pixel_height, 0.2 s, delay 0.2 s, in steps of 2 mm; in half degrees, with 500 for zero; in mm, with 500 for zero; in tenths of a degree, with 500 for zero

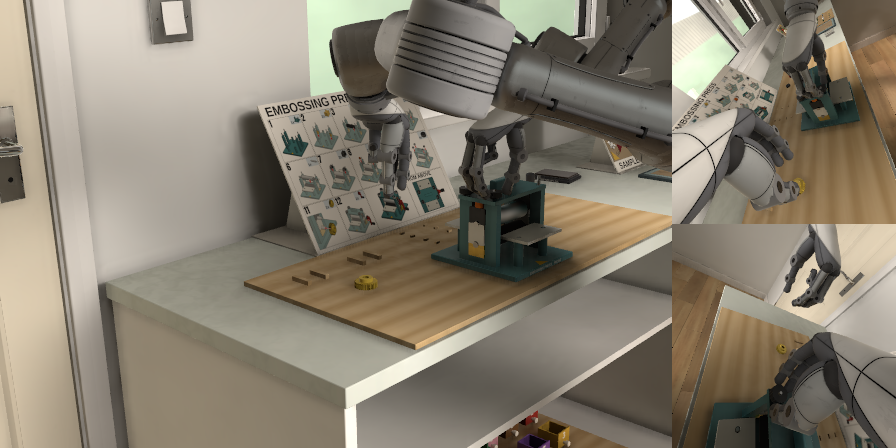R 249 366 1388, 1 100 1, -97 1 -26, 25, tips 15 30 134, 26 71 135, 7 70 135, -11 47 60. L 74 323 1269, 0 100 0, -27 0 -96, 29, tips 15 -28 134, 25 -73 136, 7 -73 135, -11 -44 72. Base. Camera 1281, -1 29 96, 100 3 0

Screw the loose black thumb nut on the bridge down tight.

R493186458499434500504t499498500i500501500m500502500r500497508 L391183479500500500499t500500500m500500500r500500500 B500500500
